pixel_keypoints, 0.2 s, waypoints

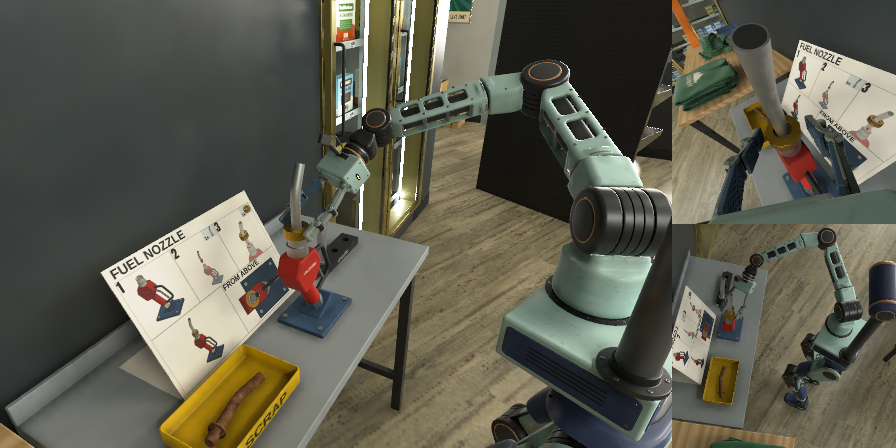R -78 -1 924, -61 77 -18, -65 -37 66, 73. Camera 720, 0 -88 -47

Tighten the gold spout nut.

R484429521479505512443490488
